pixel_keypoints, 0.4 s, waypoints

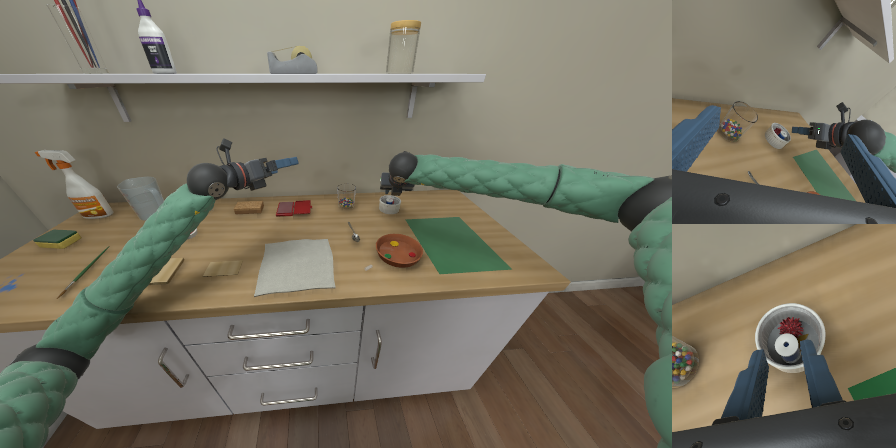R 221 -128 876, 8 20 98, 99 7 -10, 31. L -157 -171 662, 68 -35 64, 67 -3 -74, 110. Camera 1406, 0 -83 -56

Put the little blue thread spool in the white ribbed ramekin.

R565424408551443422565444421 L408425499
